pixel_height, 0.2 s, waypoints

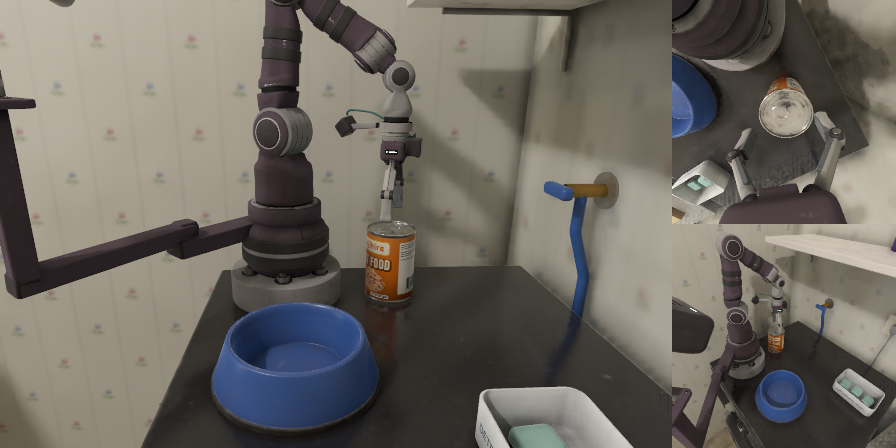R 86 181 657, 0 100 0, 30 0 96, 73. Camera 321, 0 30 95, 100 -1 0

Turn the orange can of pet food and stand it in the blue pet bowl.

R391218124500500500519
